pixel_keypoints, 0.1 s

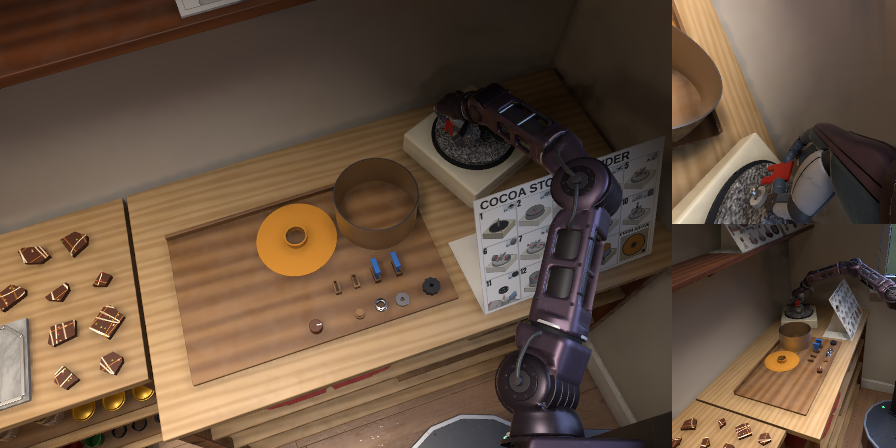R 259 -223 1189, 23 33 92, -64 -66 40, 11, tips 14 23 91, 14 55 92, 5 38 53, -9 36 47, -18 35 43. Base. Camera 1156, -7 -47 -88

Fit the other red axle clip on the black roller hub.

R619306512623351513618344509t500505498i501494497m500500500r500499500l500500500 B500500500
